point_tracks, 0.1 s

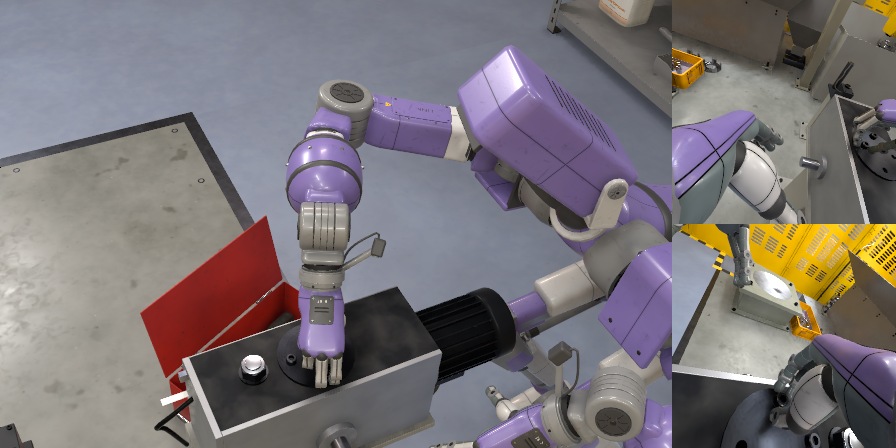R -13 214 1266, -5 69 72, -1 72 -70, 18, tips 15 30 124, 24 64 125, 5 62 125, -10 43 56. L 178 274 1168, -41 0 91, 69 -66 31, 96, tips 15 12 123, 21 -106 124, 4 -106 125, -13 -107 122. Camera 1690, 4 -70 -71
0: (329.9, 317.1, 1.180)
1: (326.8, 356.0, 1.279)
2: (326.3, 377.2, 1.253)
3: (0.015, 0.030, 0.124)
4: (0.024, 0.064, 0.125)
5: (0.005, 0.062, 0.125)
6: (-0.010, 0.043, 0.056)
10: (517.2, 442.8, 1.059)
11: (491.1, 392.0, 1.186)
12: (437.1, 453.2, 1.150)
13: (0.015, 0.012, 0.123)
14: (0.021, -0.106, 0.124)
15: (0.004, -0.106, 0.125)
16: (-0.013, -0.107, 0.122)

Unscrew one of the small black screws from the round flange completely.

0: (330.1, 317.4, 1.181)
1: (332.8, 357.0, 1.279)
2: (321.6, 376.7, 1.254)
3: (0.016, 0.028, 0.124)
10: (517.4, 442.7, 1.059)
11: (491.2, 392.0, 1.186)
12: (437.1, 453.3, 1.150)
